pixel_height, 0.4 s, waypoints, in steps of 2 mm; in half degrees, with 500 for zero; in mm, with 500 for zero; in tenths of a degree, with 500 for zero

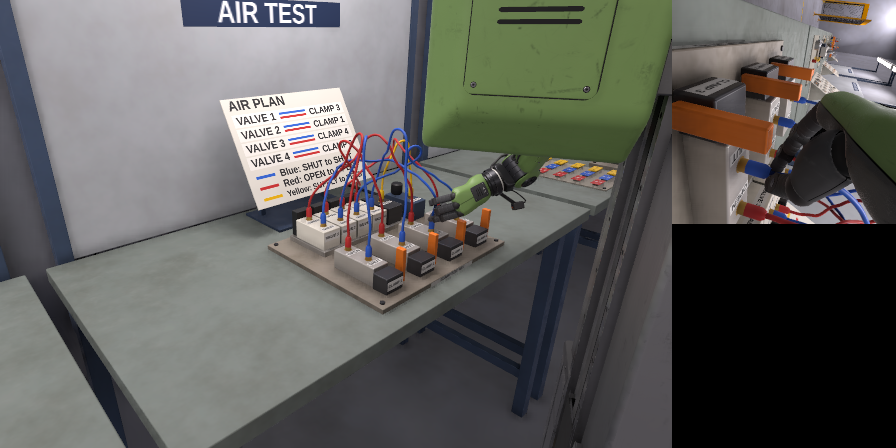R 234 409 1015, -74 50 45, -52 1 -85, 0, tips 19 37 125, 21 55 125, 6 33 90, -10 40 107. Base. Camera 1361, 0 39 92, 100 0 0

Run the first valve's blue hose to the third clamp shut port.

R433213477500501499500t503522492i499485493m500500501r500499499 B500500500
